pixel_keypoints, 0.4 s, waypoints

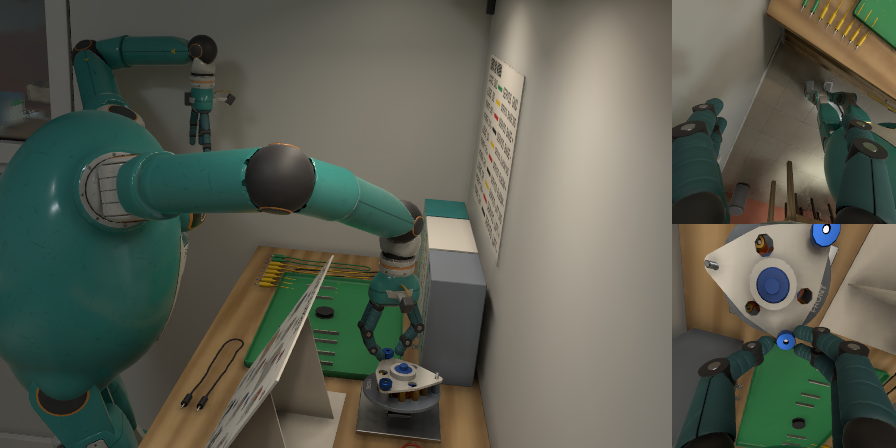R 93 218 1251, -6 95 31, -97 2 -26, 22, tips 0 -20 145, 12 19 146, -12 19 146. L -336 -196 1788, -6 95 31, 34 32 -89, 126, tips 0 75 145, 12 -74 147, -12 -74 147. Base. Camera 691, 7 -95 -31

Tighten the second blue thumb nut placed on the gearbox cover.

R557590501555675513546692488t500500500i500500500m500501500 L366311500371392500361373500 B500500500
